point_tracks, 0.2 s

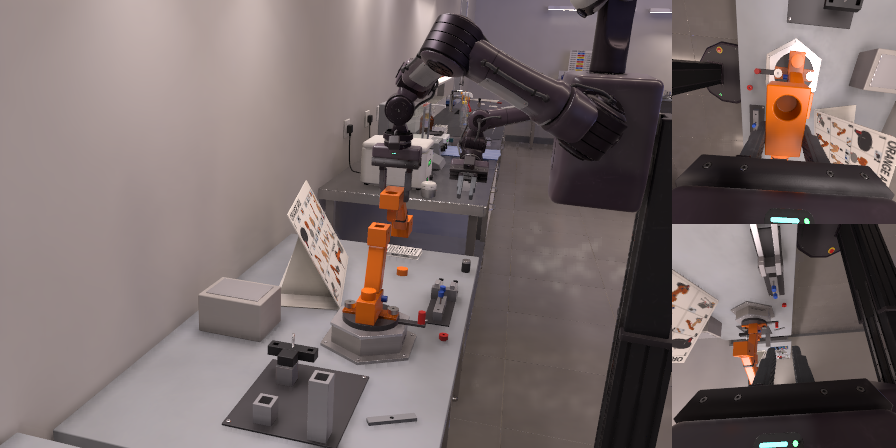R 375 -87 1815, -25 77 -59, 96 12 -25, 23. L 141 -68 1498, -3 95 32, -96 -11 26, 46. Base. Camera 1525, 4 -96 -29
0: (469.0, 163.9, 1.887)
1: (456.6, 192.4, 1.821)
2: (471.5, 193.9, 1.810)
10: (396.5, 145.1, 1.460)
11: (380.2, 193.1, 1.506)
12: (407.1, 195.9, 1.489)
base: (0.000, 0.000, 0.000)

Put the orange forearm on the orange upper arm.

0: (468.9, 163.8, 1.886)
1: (456.5, 192.4, 1.820)
2: (471.3, 194.0, 1.809)
10: (385.3, 147.1, 1.468)
11: (371.2, 194.8, 1.514)
12: (393.8, 197.3, 1.500)
